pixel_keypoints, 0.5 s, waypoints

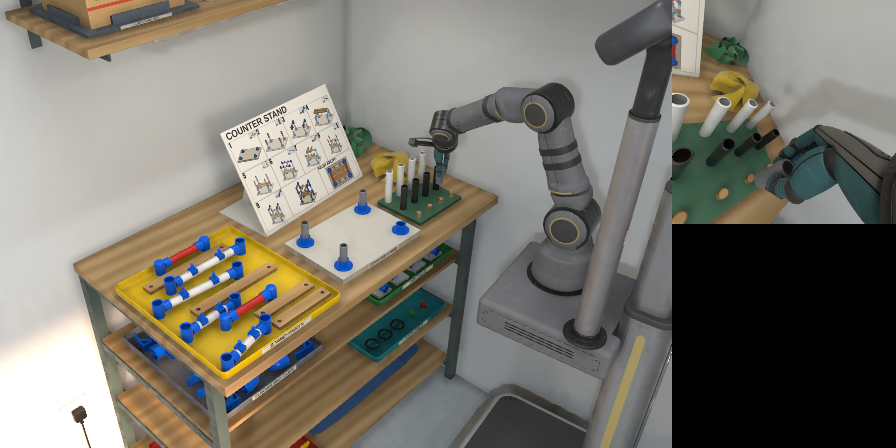R 287 -148 1917, 0 82 57, 31 -54 79, 12, tips 12 25 104, 18 51 105, 4 48 105. Base. Camera 1097, 0 -82 -57

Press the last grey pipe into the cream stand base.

R575400459570463462572457458t502512496i499492497m500497498
